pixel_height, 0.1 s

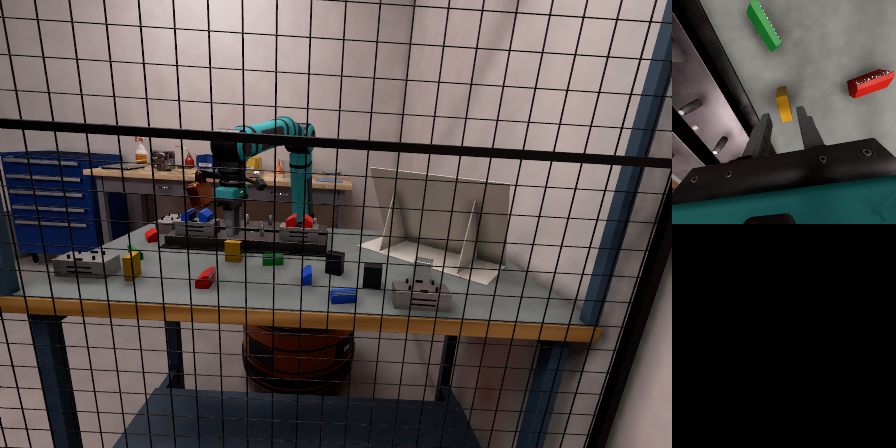R -266 256 856, 0 100 0, -9 0 -100, 35. Base. Camera 346, 1 25 97, 100 -6 0

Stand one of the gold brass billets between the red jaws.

R233231085500500500500 B500500500
